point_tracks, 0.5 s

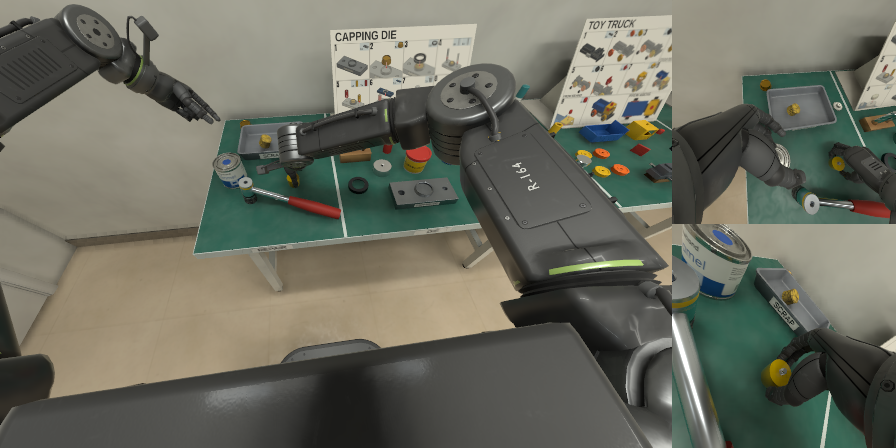R -120 -131 643, 0 54 84, -30 -80 52, 35, tips 13 15 105, 20 63 105, 5 63 105, -8 34 56, -18 32 50. L -283 -242 518, 68 56 48, 22 47 -86, 36, tips 12 -6 104, 13 -72 106, 6 -36 62, -8 -34 55, -18 -33 50. Base. Camera 493, 0 -55 -84
0: (284.7, 141.1, 0.543)
1: (294.6, 183.9, 0.629)
2: (290.7, 170.3, 0.658)
3: (0.013, 0.015, 0.105)
4: (0.020, 0.063, 0.105)
5: (0.005, 0.063, 0.105)
6: (-0.008, 0.034, 0.056)
7: (-0.018, 0.032, 0.050)
10: (155.6, 70.8, 0.460)
11: (208.0, 117.9, 0.494)
12: (214.0, 116.2, 0.542)
13: (0.012, -0.006, 0.104)
14: (0.013, -0.072, 0.106)
15: (0.006, -0.036, 0.062)
16: (-0.008, -0.034, 0.055)
17: (-0.018, -0.033, 0.050)
base: (0.000, 0.000, 0.000)

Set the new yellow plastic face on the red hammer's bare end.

0: (284.7, 141.1, 0.543)
1: (293.9, 181.3, 0.634)
2: (291.4, 172.6, 0.653)
3: (0.013, 0.019, 0.105)
4: (0.020, 0.059, 0.106)
5: (0.005, 0.058, 0.105)
6: (-0.008, 0.034, 0.055)
10: (155.5, 70.8, 0.460)
11: (208.1, 117.9, 0.494)
12: (213.9, 116.2, 0.542)
13: (0.012, -0.006, 0.105)
